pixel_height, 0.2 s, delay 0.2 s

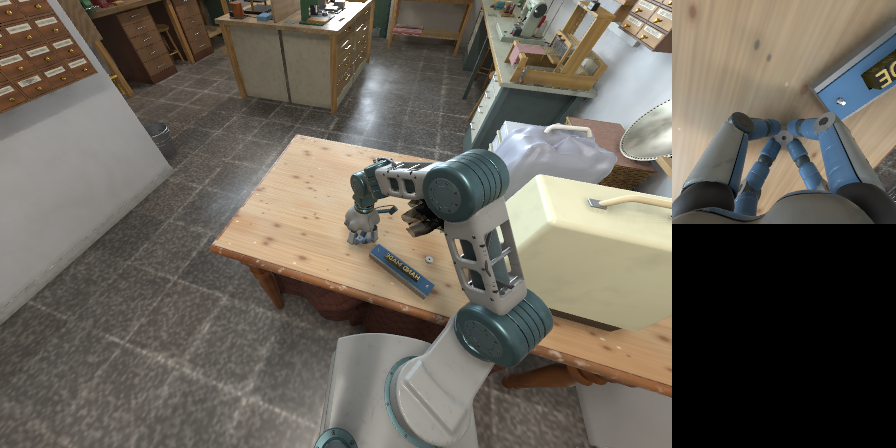R 86 698 481, 1 100 0, -63 0 -78, 19, tips 0 -19 157, 19 0 157, 0 19 156, -19 0 157. Camera 725, 0 79 61, 100 0 0

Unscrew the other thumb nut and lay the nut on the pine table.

R359238016500502500485t500508497i488501494m500487494r511501494
